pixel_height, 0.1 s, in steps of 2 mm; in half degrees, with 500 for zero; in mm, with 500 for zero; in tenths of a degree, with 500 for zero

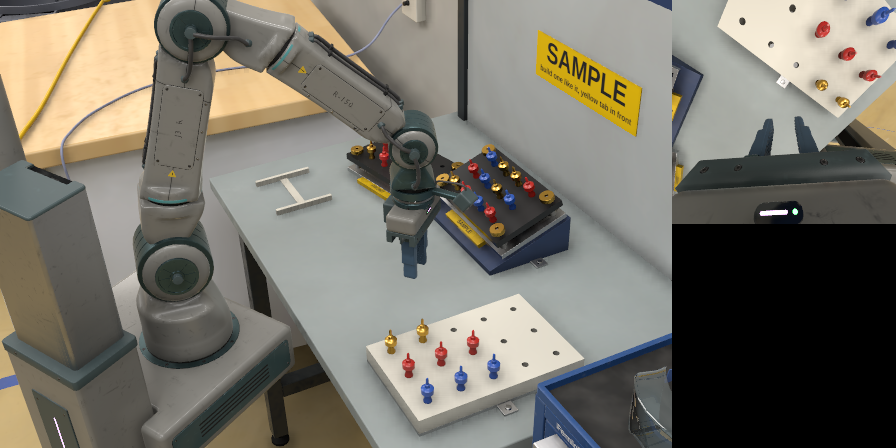R 63 858 1169, 0 100 1, -43 0 -90, 29. Base. Camera 1782, -4 55 83, 100 7 0

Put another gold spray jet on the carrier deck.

R419294453499500500500
